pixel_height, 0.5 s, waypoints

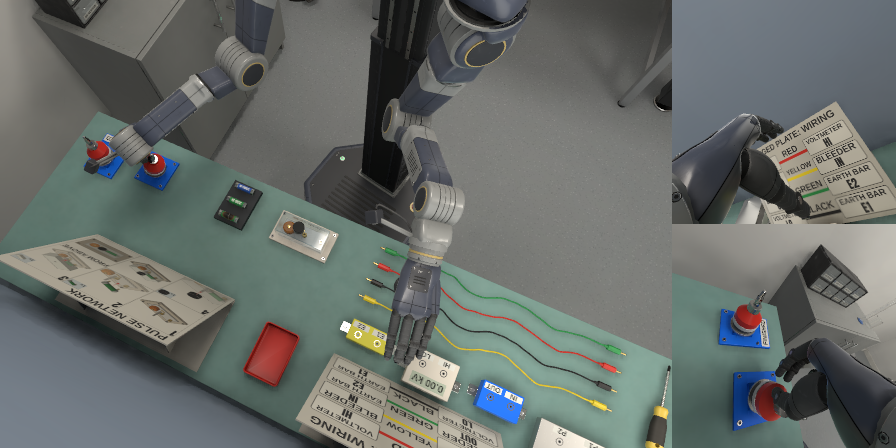R -523 1086 589, 0 100 0, -52 0 85, 15, tips 17 35 122, 23 65 125, 6 66 125, -10 41 63, -22 39 58. L 95 859 113, -13 87 -48, 22 50 84, 96, tips 15 12 123, 21 -106 124, 4 -106 125, -13 -107 122, -28 -104 102. Base. Camera 1181, -2 94 34, 100 2 0

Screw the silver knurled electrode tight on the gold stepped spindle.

R144155093500377500513t497489503i500503500m500503500r500500502l501500502 L396326323500500500500t500500500m500500500 B500500500
